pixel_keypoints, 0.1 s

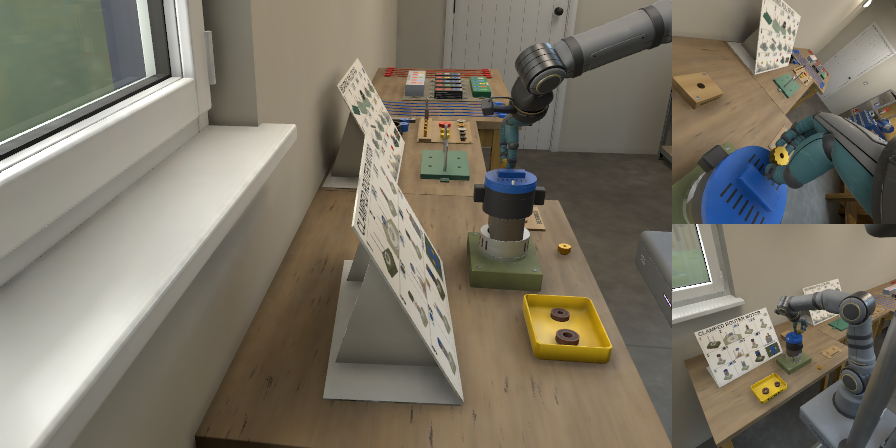R 321 -116 1172, 1 92 40, 8 -40 91, 25, tips 13 20 103, 18 58 105, 3 57 105. Base. Camera 575, -1 -91 -40

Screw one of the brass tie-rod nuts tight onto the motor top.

R677310499680411500661401499t500498500i500501500m500502500 B500500500
